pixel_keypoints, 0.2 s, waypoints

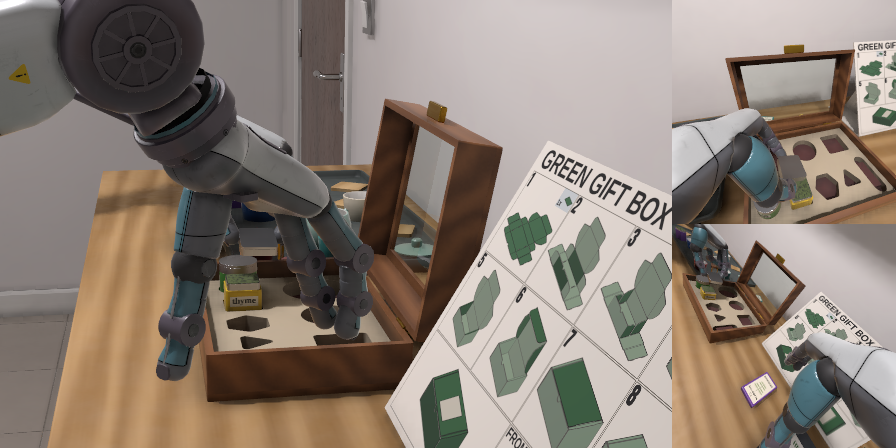R -56 78 715, -1 97 25, 74 -16 65, 119, tips 21 -14 152, 30 130 154, 6 130 155. L -96 7 1187, 6 97 -24, -97 1 -22, 22, tips 22 -29 153, 22 -88 154, 9 -56 78. Base. Camera 423, 1 -97 -26

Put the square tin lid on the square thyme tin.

R422417500342694500494628500t500500500m500500500 L407377508401511498424511494t501490498i501510498m500500500 B500500500
